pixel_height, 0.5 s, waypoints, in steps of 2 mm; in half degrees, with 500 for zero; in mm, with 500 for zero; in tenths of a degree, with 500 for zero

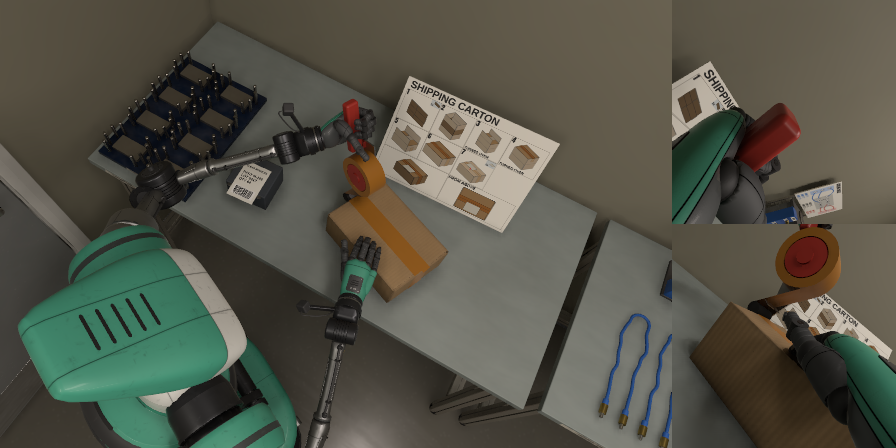R 147 1231 457, 18 79 59, 22 -61 76, 0, tips 55 104 75, 19 113 121, 2 115 123, -15 111 121, -32 105 102. L 172 933 676, 85 -37 -38, -45 -12 -89, 44, tips -27 19 106, 20 -41 65, 6 -39 65, -10 -33 62, -21 -37 63. Base. Camera 2122, 7 91 42, 100 -8 0

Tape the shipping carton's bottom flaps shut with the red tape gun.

R355265437494500503501t501500500i505489505m505487503r505490502l500500500 L375119593494500496502t500500500i500499497m500499496r500499499l501499498
